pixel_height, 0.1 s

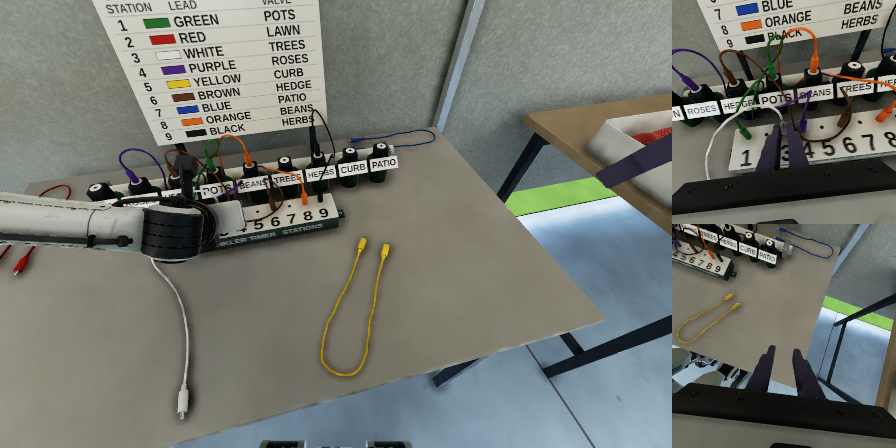R 368 224 278, -15 94 31, 90 0 43, 32. L -244 429 393, -19 66 72, 97 0 25, 11. Base. Head 0 50. Camera 492, 0 76 65, 100 0 0

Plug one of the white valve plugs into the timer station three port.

R621169268500500500500 L221215056496500499489 B500500500 E501500
